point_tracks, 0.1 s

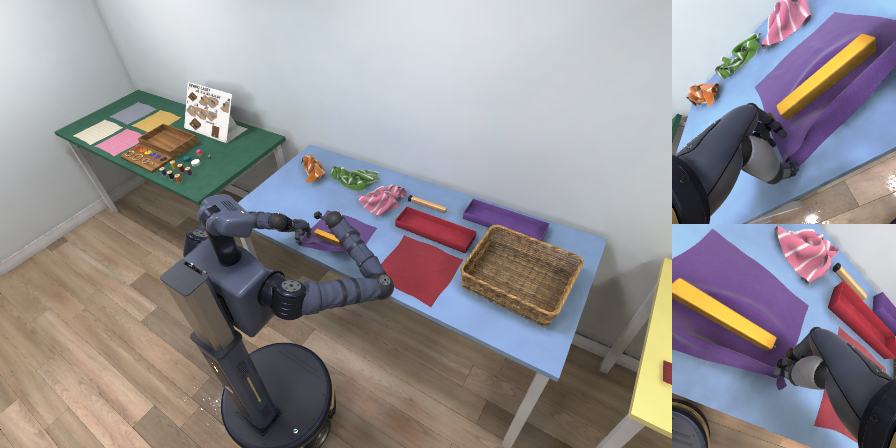R 42 98 1754, -2 83 56, 61 -43 67, 0, tips 12 50 123, 21 46 124, 3 52 128, -13 47 122, -27 49 110. L -144 70 1875, 12 71 69, -60 61 -52, 24, tips 15 -20 125, 15 -74 125, 6 -43 74, -10 -40 66, -21 -39 59. Base. Camera 1336, -10 -72 -69
0: (345.9, 222.6, 1.687)
1: (343.5, 246.9, 1.748)
2: (346.2, 244.7, 1.761)
3: (0.012, 0.050, 0.123)
4: (0.021, 0.046, 0.124)
5: (0.003, 0.052, 0.128)
6: (-0.013, 0.047, 0.122)
7: (-0.027, 0.049, 0.110)
10: (298.9, 219.6, 1.792)
11: (300.5, 241.4, 1.863)
12: (306.6, 235.4, 1.886)
13: (0.015, -0.020, 0.125)
14: (0.015, -0.074, 0.125)
15: (0.006, -0.043, 0.074)
16: (-0.010, -0.040, 0.066)
17: (-0.021, -0.039, 0.059)
base: (0.000, 0.000, 0.000)

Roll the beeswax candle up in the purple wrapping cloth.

0: (346.0, 222.5, 1.688)
1: (343.5, 246.9, 1.748)
2: (346.3, 244.7, 1.761)
3: (0.021, 0.088, 0.099)
4: (0.018, 0.024, 0.112)
5: (0.005, 0.034, 0.118)
10: (299.0, 219.9, 1.793)
11: (302.2, 240.1, 1.871)
12: (305.2, 237.1, 1.882)
13: (0.017, -0.036, 0.121)
14: (0.017, -0.059, 0.123)
15: (0.006, -0.043, 0.072)
16: (-0.010, -0.040, 0.064)
17: (-0.021, -0.039, 0.056)
base: (0.000, 0.000, -0.001)
